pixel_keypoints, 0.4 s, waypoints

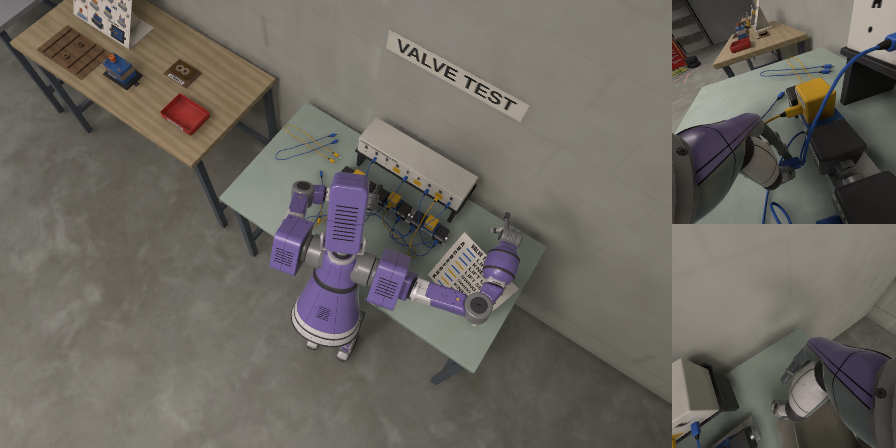R 638 27 2057, -42 -11 90, 89 12 44, 14, tips 15 27 124, 15 68 125, 7 43 74, -10 40 66. L 110 -107 2391, 24 23 94, 85 41 -32, 0, tips 17 -38 124, 22 -60 126, 7 -44 63, -10 -43 56. Base. Camera 2198, 2 -41 -91

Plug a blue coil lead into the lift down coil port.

R679514500t500500500i500500500m500500500r500500499 L515461493522474494519471494t504480492i498524489m500500500r500500500 B500500500
